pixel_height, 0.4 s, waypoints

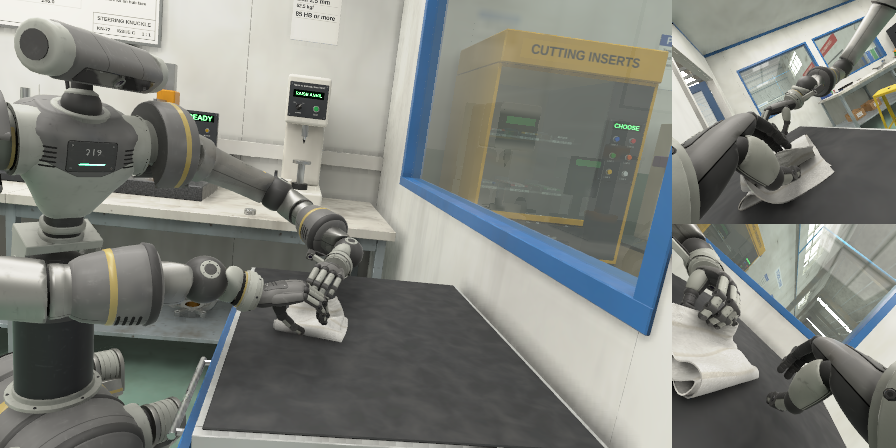R -7 333 774, 57 80 20, 75 -60 26, 27, tips 13 19 105, 17 59 105, 3 59 105, -10 60 102, -23 61 91. L -18 348 921, -35 73 -59, 6 65 76, 22, tips 13 -21 104, 18 -57 105, 3 -56 105, -10 -55 102, -24 -57 92. Camera 383, 2 20 98, 99 -12 0

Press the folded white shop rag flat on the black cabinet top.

R309321050500500500501t500500500i500500500m500500500l500500500 L310290043509495493503t500501500i500499500m500497500r500496500l500498500
